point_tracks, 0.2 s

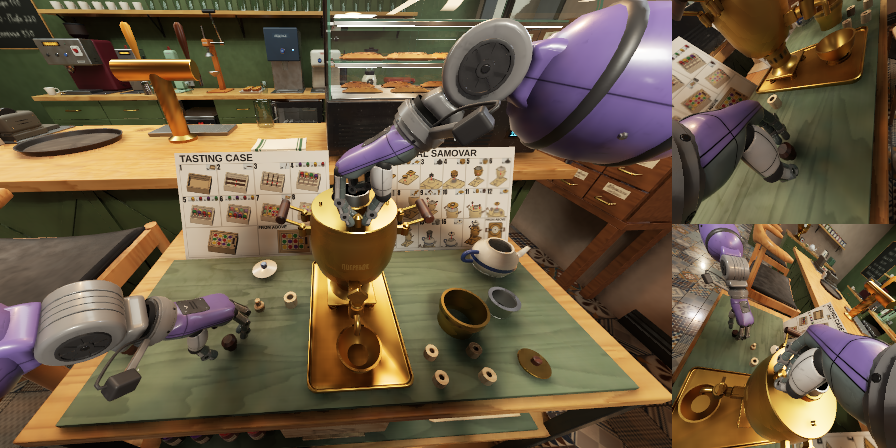R 35 -11 353, -1 80 61, -94 -21 26, 6, tips 15 35 124, 25 57 125, 7 55 125, -10 42 56. L -209 226 430, 0 80 60, -67 45 -59, 42, tips 15 -19 124, 23 -75 126, 7 -76 125, -10 -40 66. Base. Head -8 37. Camera 478, 0 -80 -60
0: (364.0, 137.7, 0.280)
1: (365.2, 217.5, 0.350)
2: (349.5, 214.3, 0.356)
3: (0.015, 0.035, 0.124)
4: (0.025, 0.057, 0.125)
5: (0.007, 0.055, 0.125)
6: (-0.010, 0.042, 0.056)
10: (204.1, 304.5, 0.358)
11: (210.0, 353.4, 0.412)
12: (240.8, 329.1, 0.449)
13: (0.015, -0.019, 0.124)
14: (0.023, -0.075, 0.126)
15: (0.007, -0.076, 0.125)
16: (-0.010, -0.040, 0.066)
base: (0.000, 0.000, 0.000)
head: (-0.139, 0.647)

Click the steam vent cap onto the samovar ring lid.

0: (363.6, 142.2, 0.285)
1: (363.9, 219.9, 0.355)
2: (351.7, 217.5, 0.360)
3: (0.018, 0.065, 0.111)
4: (0.021, 0.042, 0.118)
5: (0.005, 0.041, 0.118)
10: (204.4, 304.0, 0.359)
11: (210.2, 352.9, 0.413)
12: (241.0, 328.6, 0.449)
14: (0.023, -0.076, 0.126)
